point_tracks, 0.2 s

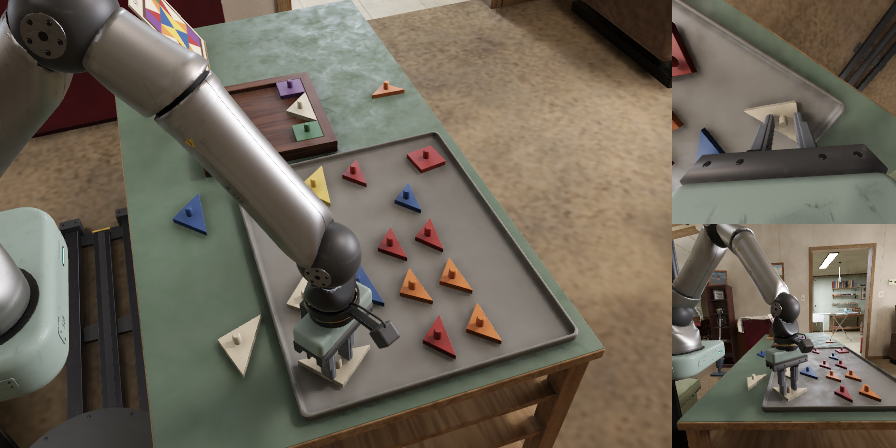R 1 192 894, 5 70 71, -61 58 -54, 27. Base. Camera 800, -5 -70 -71
0: (331.7, 307.6, 0.809)
1: (346.0, 347.9, 0.907)
2: (325.6, 371.3, 0.882)
base: (0.000, 0.000, 0.000)

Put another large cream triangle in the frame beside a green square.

0: (331.9, 307.4, 0.809)
1: (340.5, 354.3, 0.900)
2: (331.8, 364.2, 0.889)
